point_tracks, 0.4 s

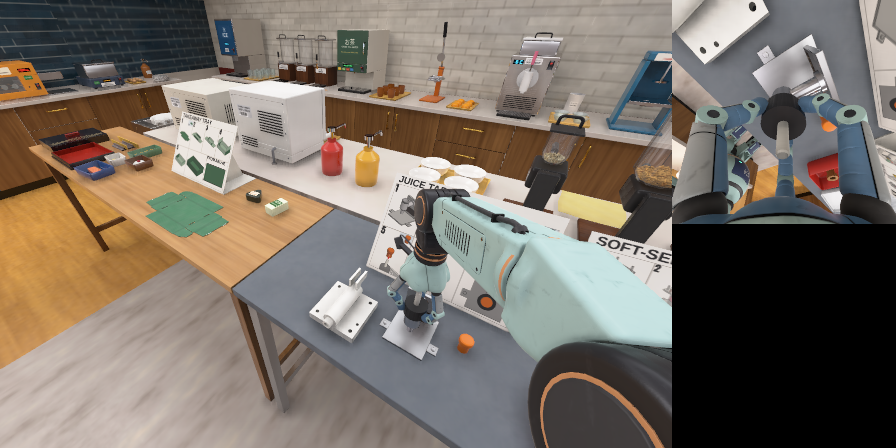R 175 180 607, 0 81 59, 100 6 -7, 42, tips 0 -29 146, 25 12 146, -24 18 146. Base. Camera 621, 0 -81 -59
0: (425.3, 265.9, 0.537)
1: (400.5, 303.9, 0.610)
2: (429.0, 306.1, 0.605)
3: (0.000, -0.029, 0.146)
4: (0.025, 0.012, 0.146)
5: (-0.024, 0.018, 0.146)
base: (0.000, 0.000, 0.000)

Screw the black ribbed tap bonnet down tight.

0: (425.4, 265.9, 0.537)
1: (403.9, 304.2, 0.609)
2: (425.7, 305.9, 0.605)
3: (0.000, -0.010, 0.138)
4: (-0.004, 0.007, 0.133)
5: (-0.003, -0.006, 0.132)
